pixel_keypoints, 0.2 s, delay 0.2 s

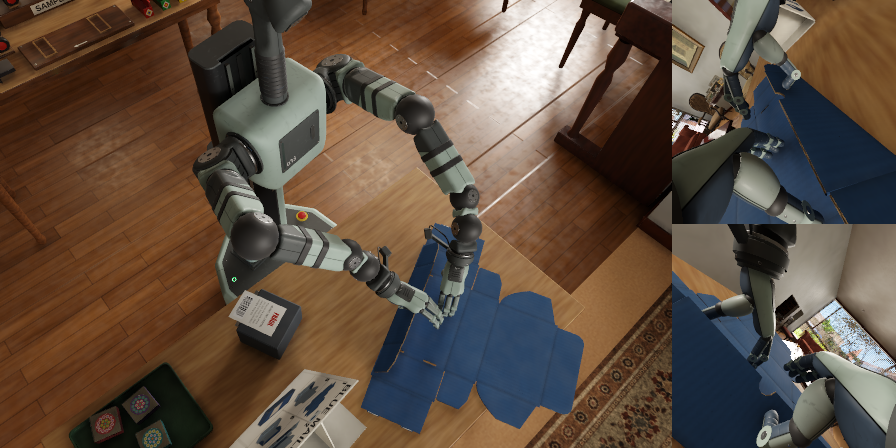R 203 213 1273, 30 64 71, 85 17 -51, 66, tips 13 11 91, 18 89 104, 4 89 105, -10 90 102. L 273 176 1342, 1 50 87, 22 -85 48, 81, tips 12 10 103, 18 -89 104, 4 -91 105, -11 -90 102. Base. Camera 2017, 1 -54 -84

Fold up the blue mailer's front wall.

R579599510574633507604645510t500501500i500500500m500500500r500500500 L613574503607576503602630504t500500501m501505501 B500500500
